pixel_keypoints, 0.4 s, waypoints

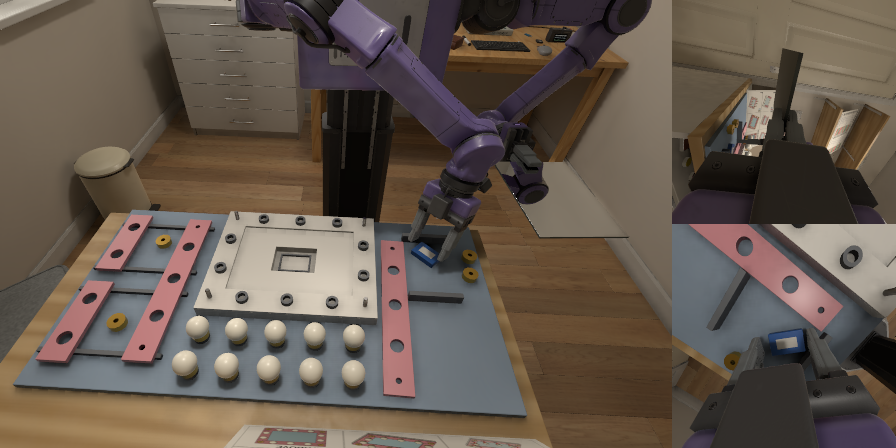R 187 40 713, -25 83 50, -69 -52 51, 61. L 425 -126 774, 6 63 -77, 2 -77 -63, 8. Base. Camera 1398, 3 -72 -70

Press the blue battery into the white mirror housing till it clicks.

R613462524606554523574521522 L669375501694405503691417496 B500500500
